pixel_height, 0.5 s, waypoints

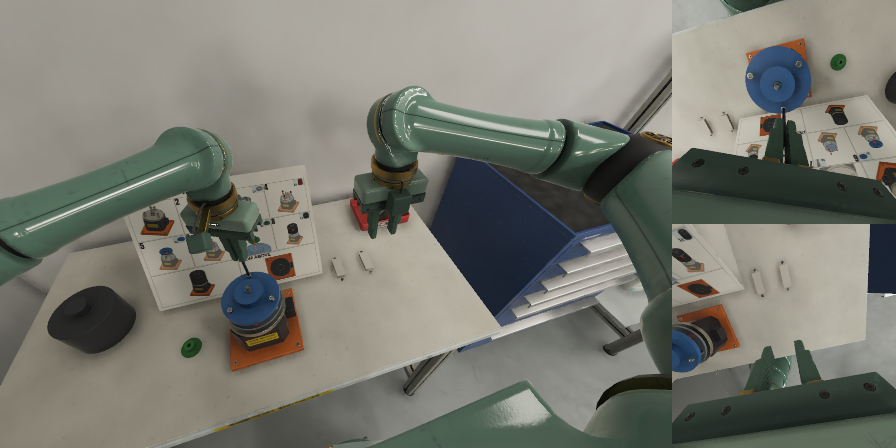R 88 365 340, 0 100 0, 96 0 28, 30. L -185 398 306, 1 100 0, -99 1 16, 4. Base. Camera 628, 0 72 70, 100 0 0

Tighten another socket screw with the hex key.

R381228263500499500500 L238252232501603501496 B500500499
